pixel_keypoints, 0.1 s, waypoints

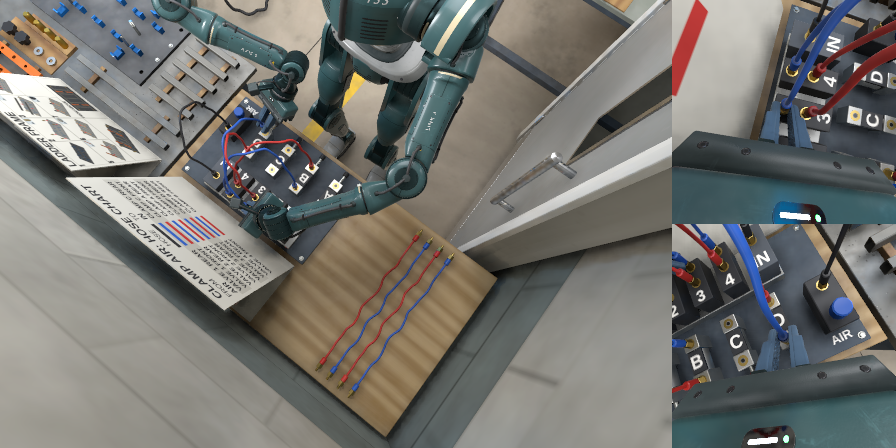R -200 -271 1195, -48 52 71, -60 -78 16, 14. L -233 -42 1159, -50 -20 84, 59 -79 16, 12. Base. Camera 1208, 0 -19 -98

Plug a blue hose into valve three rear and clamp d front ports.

R444307503429358504425349502 L428488502415471501410480503 B500500500
